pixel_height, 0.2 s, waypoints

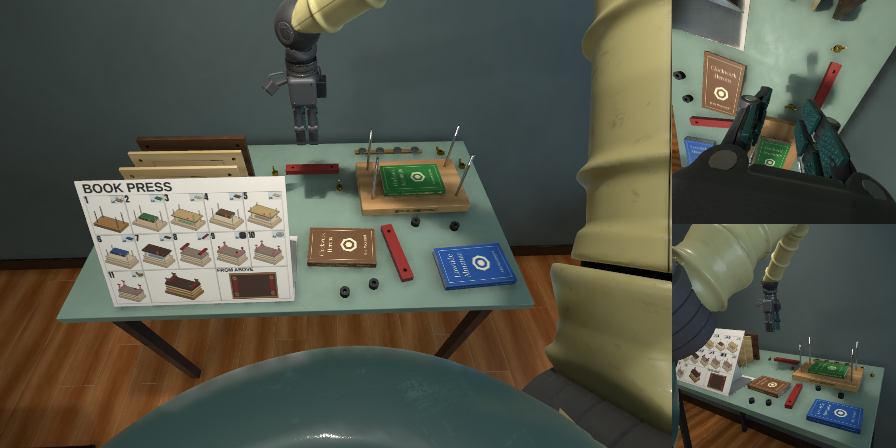R -68 473 658, 1 100 0, -4 0 100, 42. Head -14 52. Camera 721, 0 78 62, 100 0 0

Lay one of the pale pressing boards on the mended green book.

R288131249500501501496
